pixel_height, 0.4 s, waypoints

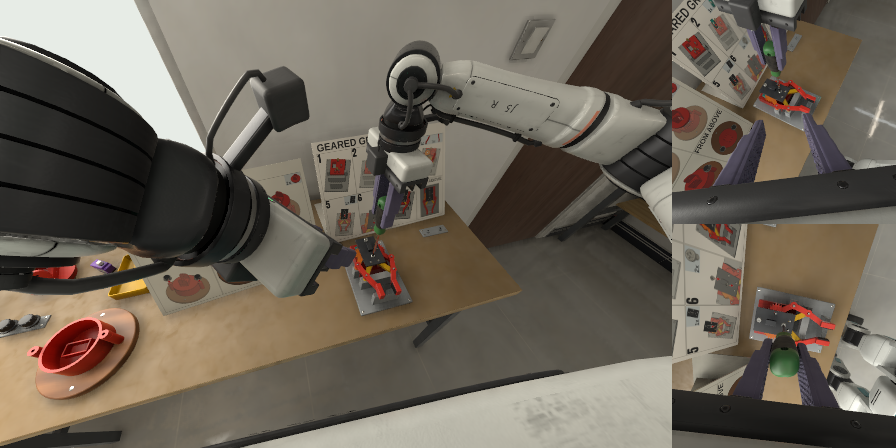R 99 347 331, 0 100 0, 32 0 -95, 33. L -10 254 185, 38 81 45, 76 0 -65, 52. Base. Head -10 49. Camera 571, 0 75 66, 100 0 0

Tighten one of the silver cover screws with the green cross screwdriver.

R380214221499608501468 L328244316
